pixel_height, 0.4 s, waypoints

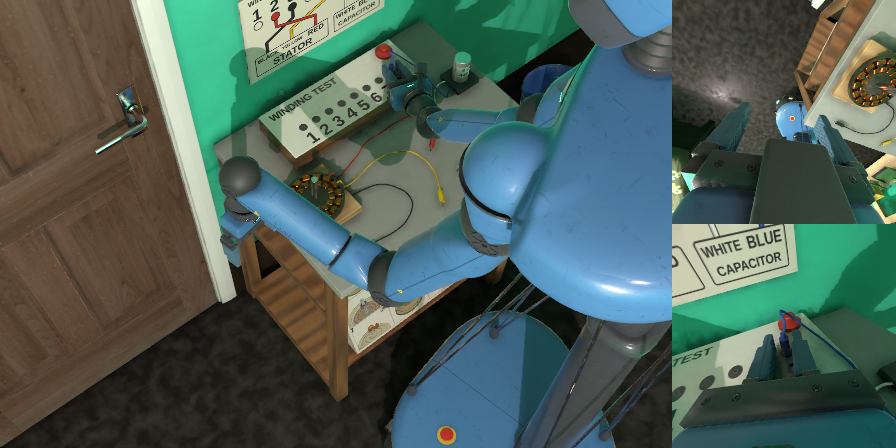R 117 1603 1390, -36 23 90, 93 0 37, 25. L -181 1472 842, 0 100 0, 65 0 76, 94. Base. Camera 1675, -1 86 51, 100 1 0

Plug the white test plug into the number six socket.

R405076104454522508500 L252240203 B500500500
